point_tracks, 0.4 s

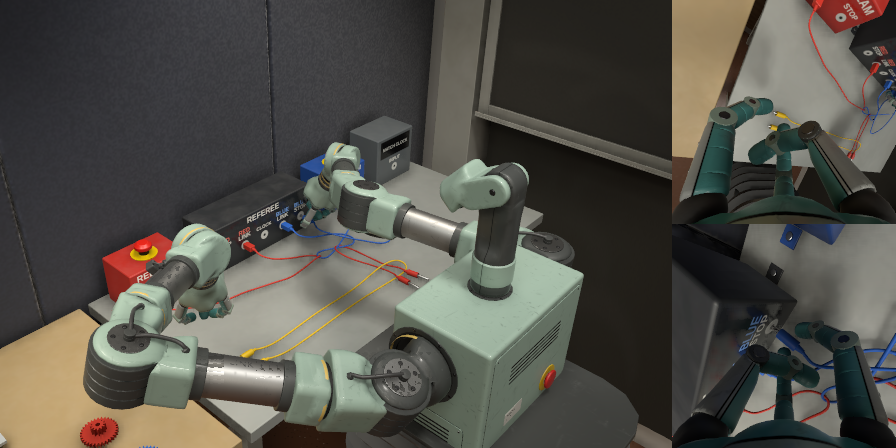R -74 -21 1881, -38 54 76, 61 76 -23, 34, tips 0 29 103, 20 11 146, -20 12 147. L -256 160 1375, -16 48 86, -25 -86 44, 33, tips 0 -29 102, 20 -11 147, -19 -11 147. Base. Camera 1027, 1 -85 -53
0: (323.5, 188.4, 1.790)
1: (300.6, 207.1, 1.887)
2: (312.9, 222.6, 1.874)
3: (0.000, 0.029, 0.103)
4: (0.020, 0.011, 0.146)
5: (-0.020, 0.012, 0.147)
10: (200.4, 281.0, 1.271)
11: (198.3, 294.5, 1.386)
12: (203.0, 320.2, 1.363)
13: (0.000, -0.029, 0.102)
14: (0.020, -0.011, 0.147)
15: (-0.019, -0.011, 0.147)
base: (0.000, 0.000, 0.000)

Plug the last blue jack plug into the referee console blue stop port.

0: (327.3, 189.7, 1.784)
1: (304.3, 209.1, 1.880)
2: (316.9, 224.3, 1.868)
3: (0.000, 0.028, 0.103)
5: (-0.019, 0.011, 0.147)
10: (200.5, 281.1, 1.271)
11: (198.4, 294.6, 1.386)
12: (203.0, 320.1, 1.363)
15: (-0.020, -0.012, 0.147)
